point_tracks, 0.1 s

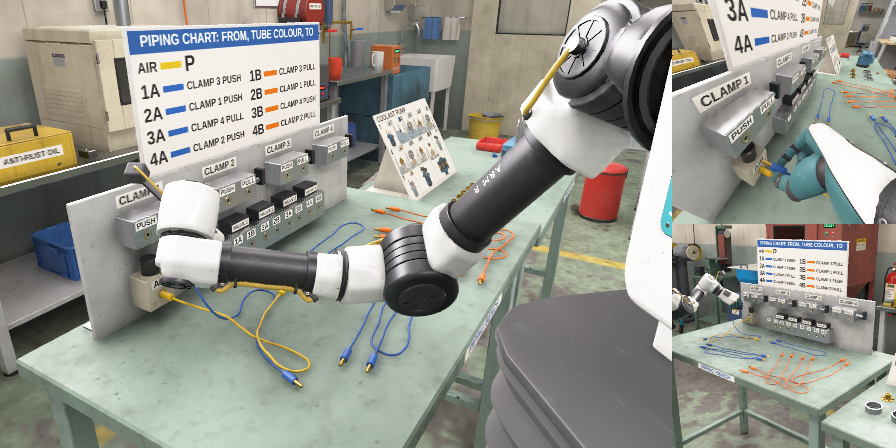R -267 69 865, -54 67 51, 38 -35 86, 1, tips 15 35 124, 16 57 125, 7 45 63, -10 42 56, -22 42 51. Base. Camera 528, 1 -92 -38
0: (204.5, 215.4, 0.804)
1: (171.2, 266.8, 0.856)
2: (179.4, 261.5, 0.874)
3: (0.015, 0.035, 0.124)
4: (0.016, 0.057, 0.125)
5: (0.007, 0.045, 0.063)
6: (-0.010, 0.042, 0.056)
7: (-0.022, 0.042, 0.051)
base: (0.000, 0.000, 0.000)

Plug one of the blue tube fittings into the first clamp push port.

0: (206.3, 207.6, 0.805)
1: (171.8, 262.4, 0.850)
2: (178.4, 257.3, 0.868)
3: (0.016, 0.045, 0.121)
4: (0.018, 0.047, 0.122)
7: (-0.021, 0.042, 0.051)
